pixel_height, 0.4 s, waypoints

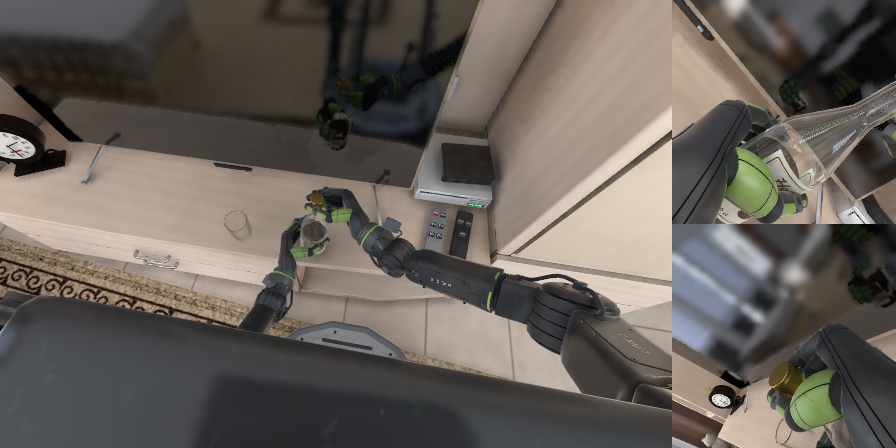R -57 574 363, -99 0 10, 10 1 99, 0, tips 18 36 122, 16 59 122, 6 45 58, -10 43 55, -22 42 51. L -49 721 372, 84 1 54, 54 4 -84, 57, tips 14 -10 124, 21 -82 125, 4 -82 125, -12 -84 121, -28 -88 109. Camera 810, 0 88 48, 100 0 0

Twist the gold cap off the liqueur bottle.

R310202237501492500499t502538477i509459473m500500504r500500500l501500501 L316229088498501498485t509444480i499528494m500515497r500508499l499505501
